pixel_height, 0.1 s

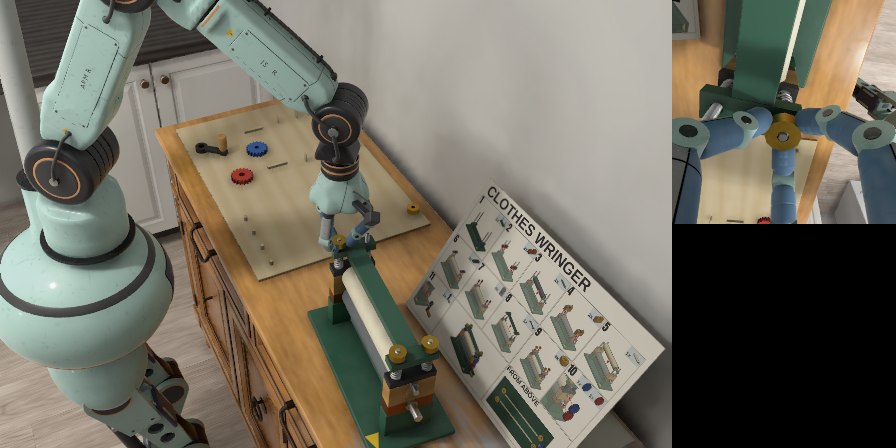R 10 845 900, 0 100 0, -100 0 -6, 20, tips 0 -18 145, 14 9 146, -17 9 146. Base. Camera 1061, 0 67 74, 100 -1 0

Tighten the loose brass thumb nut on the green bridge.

R338239217500467500505t500496500i503502500m497501500 B500500500
